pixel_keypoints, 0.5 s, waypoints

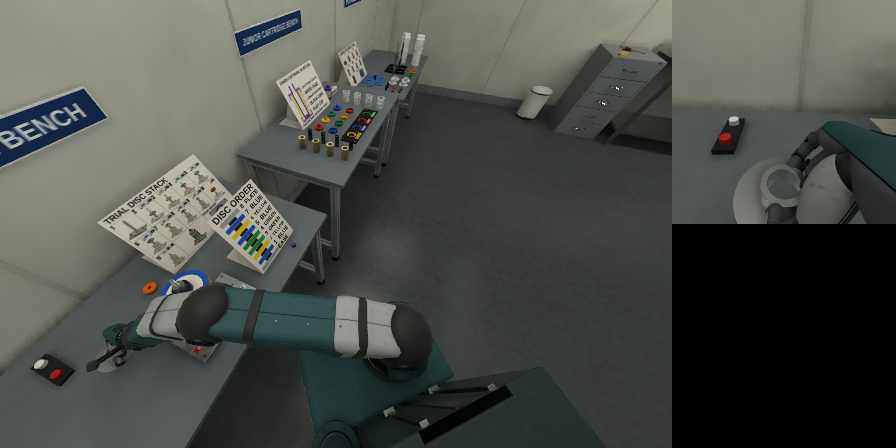R -671 391 674, -42 84 34, -73 -54 42, 25, tips 16 19 107, 16 74 108, 7 45 63. Base. Camera 850, 0 -62 -79

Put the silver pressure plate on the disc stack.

R281652494278699500275686491t502519494i503483492m500500501 B500500501
